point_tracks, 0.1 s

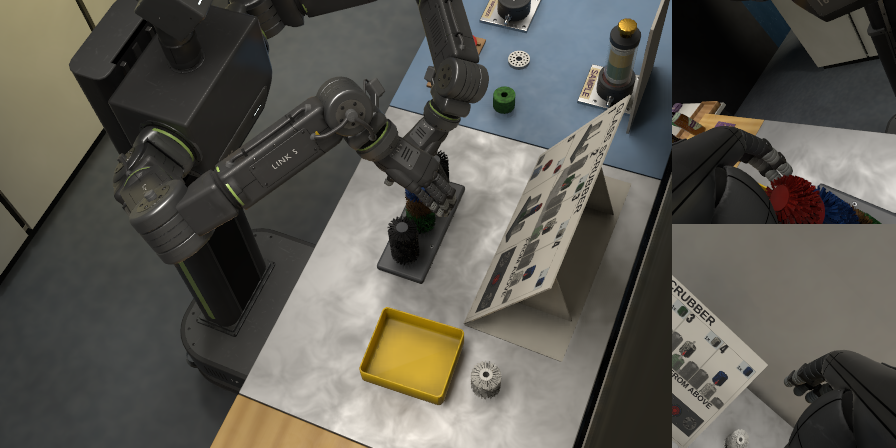R 126 -51 1340, 13 52 84, 90 30 -32, 81, tips 13 -10 103, 18 89 104, 3 90 105, -11 90 102, -24 88 86. L 146 -106 1621, 13 52 84, 83 -52 19, 48, tips 13 -9 105, 19 -70 106, 6 -70 106, -8 -34 56, -18 -33 50. Base. Camera 1555, -13 -52 -84
0: (414.3, 141.4, 1.239)
1: (388.0, 179.6, 1.356)
2: (450.0, 198.7, 1.324)
3: (0.013, -0.010, 0.103)
4: (0.018, 0.089, 0.104)
5: (0.003, 0.090, 0.105)
6: (-0.011, 0.090, 0.102)
7: (-0.024, 0.088, 0.086)
10: (411.0, 124.4, 1.520)
11: (430.0, 155.3, 1.628)
12: (399.4, 174.4, 1.614)
13: (0.013, -0.009, 0.105)
14: (0.019, -0.070, 0.106)
15: (0.006, -0.070, 0.106)
16: (-0.008, -0.034, 0.056)
17: (-0.018, -0.033, 0.050)
base: (0.000, 0.000, 0.000)

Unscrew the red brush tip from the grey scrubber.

0: (414.4, 141.5, 1.239)
1: (388.1, 179.6, 1.356)
2: (450.1, 198.7, 1.324)
10: (410.9, 124.5, 1.520)
11: (428.0, 156.6, 1.627)
12: (401.2, 173.4, 1.615)
13: (0.013, -0.013, 0.105)
14: (0.019, -0.065, 0.105)
15: (0.006, -0.064, 0.106)
16: (-0.008, -0.034, 0.055)
17: (-0.017, -0.033, 0.050)
